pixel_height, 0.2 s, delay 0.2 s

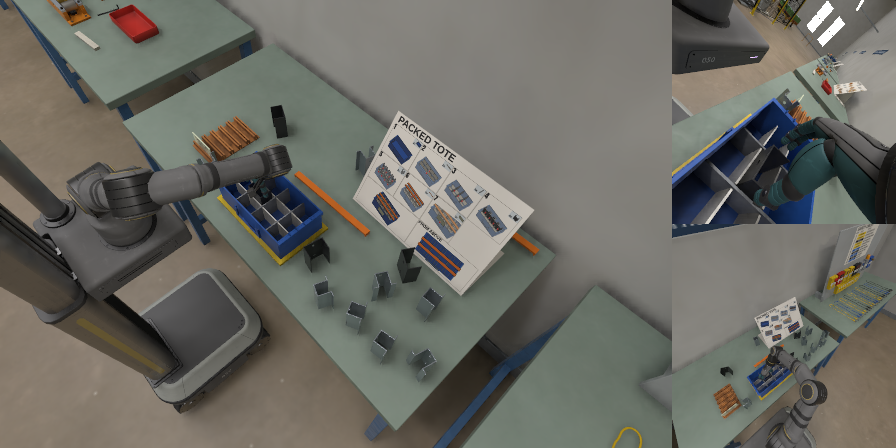R -216 917 690, 0 100 1, -68 0 73, 66, tips 12 -1 105, 17 78 105, 3 78 105. Base. Camera 1031, 0 85 52, 100 0 0

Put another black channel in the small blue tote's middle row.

R255182129500500500476t500513500i500489500m500487500 B500500500
